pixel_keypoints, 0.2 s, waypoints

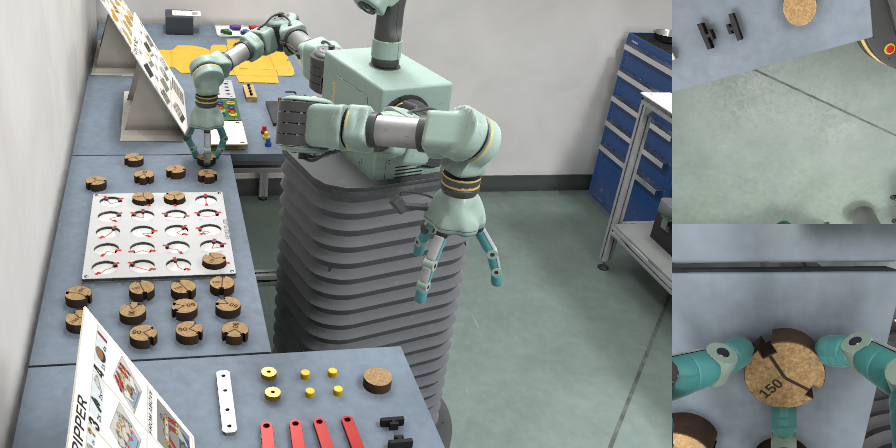R -355 -185 2215, -8 88 47, 94 22 -25, 45, tips 0 -30 146, 27 15 146, -27 15 146. L 176 80 1304, -8 88 47, -44 -46 78, 142, tips 0 82 147, 71 -41 147, -71 -41 147. Base. Camera 932, 8 -88 -47

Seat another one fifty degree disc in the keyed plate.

R371330497363389497379395498t500511496i485492494m515492494 L618474500582536500636612500
